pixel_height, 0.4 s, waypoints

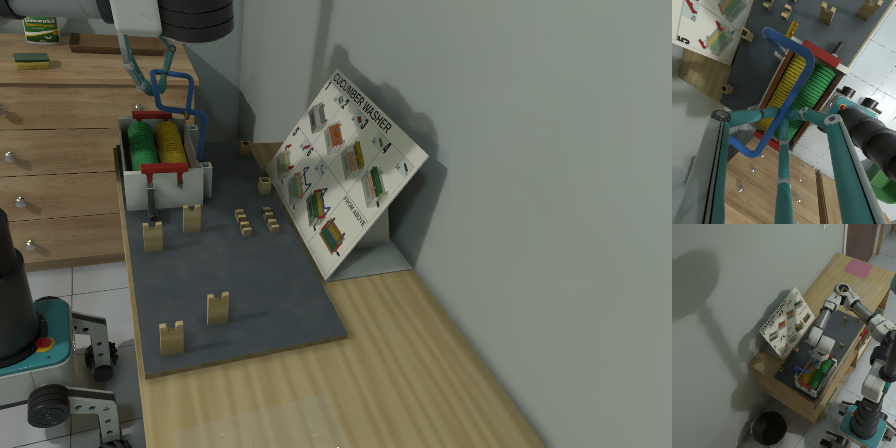R -310 421 998, 24 97 6, -91 24 -35, 2, tips 0 -16 198, 3 2 198, -3 2 198. Base. Camera 635, 9 57 82, 99 -16 0

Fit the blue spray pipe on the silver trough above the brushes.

R152094204502501482505t500512496i486491493m514491493 B500500500
